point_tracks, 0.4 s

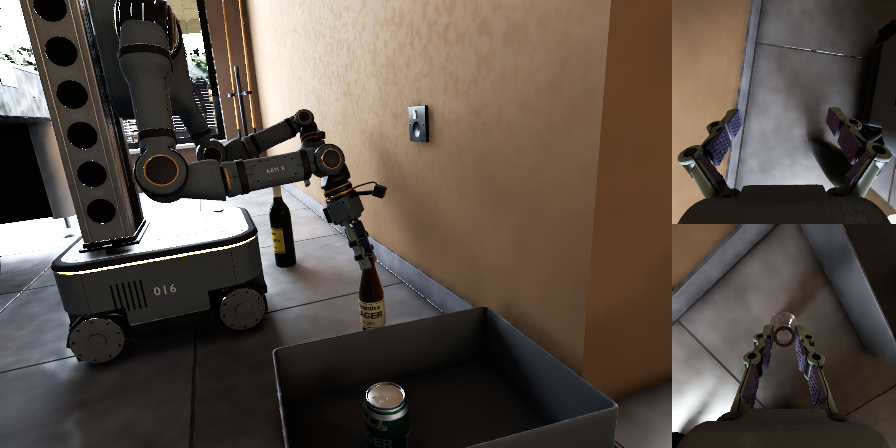R 67 75 896, 38 91 13, -37 28 -88, 28. L -37 -135 1326, 31 93 -21, -88 20 -43, 106. Camera 508, -9 -96 -26
0: (344.7, 206.8, 0.880)
1: (368.6, 253.1, 0.917)
2: (362.0, 260.7, 0.875)
10: (312.9, 149.1, 1.351)
11: (306.2, 184.9, 1.300)
12: (340.7, 178.9, 1.353)

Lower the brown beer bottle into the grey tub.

0: (344.7, 204.4, 0.879)
1: (367.5, 252.0, 0.908)
2: (363.0, 257.1, 0.880)
10: (312.9, 149.2, 1.351)
11: (306.3, 184.9, 1.299)
12: (340.7, 178.9, 1.353)
